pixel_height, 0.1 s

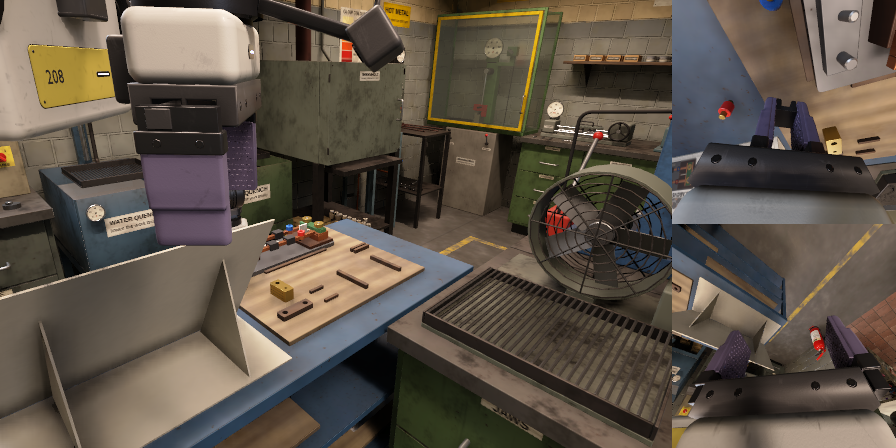R -77 81 255, 0 100 0, 5 0 -100, 94. L -240 444 855, 0 100 0, 96 0 26, 22. Base. Camera 510, 1 37 93, 100 -3 0

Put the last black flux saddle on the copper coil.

R215192429 L228251094500502500494 B500500500
